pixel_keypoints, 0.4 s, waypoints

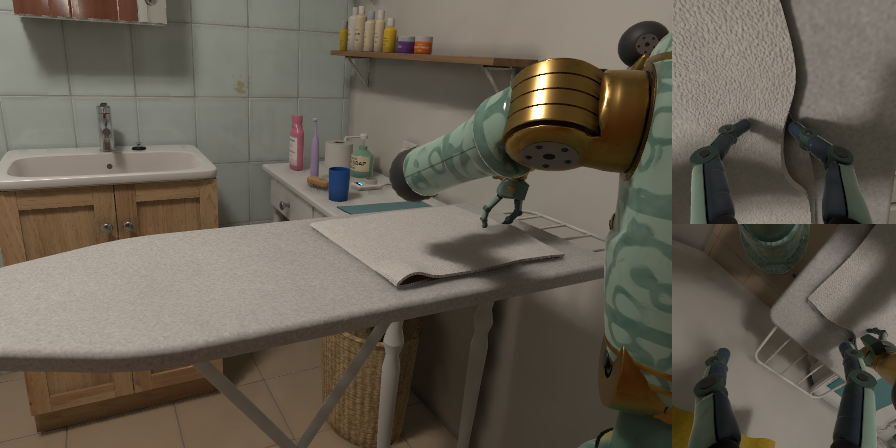R 449 -103 797, -5 95 32, -94 -15 30, 83, tips 0 -50 96, 0 49 97. L 317 0 965, -14 87 47, 97 2 25, 29, tips 0 9 96, 0 -31 97. Camera 1195, 5 -94 -33

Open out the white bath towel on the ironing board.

R796287500814408500743397500 L681413500669499498655498502t500483491i500501500
